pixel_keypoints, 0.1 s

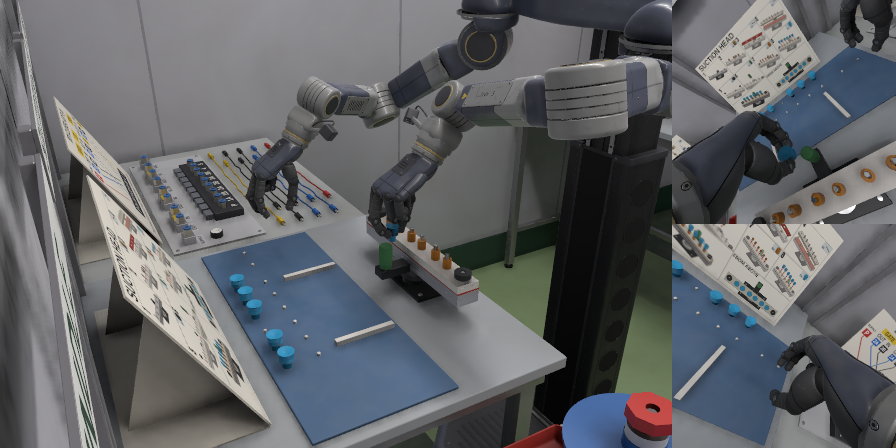R -121 -34 1244, 4 89 45, -90 23 -37, 38, tips 15 21 124, 24 73 126, 7 74 125, -10 40 66, -21 39 60. L 101 6 1081, 2 89 45, 90 -21 38, 15, tips 15 -32 124, 23 -61 125, 6 -61 125, -10 -42 56, -22 -42 51. Base. Camera 625, -3 -89 -45

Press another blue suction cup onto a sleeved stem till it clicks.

R422410466441490468414500467t500500500i500500500m500500500r500500500l501500499 L577398514580490511572494517t500491498i499505499m500505498r500500500l500500500 B500500500
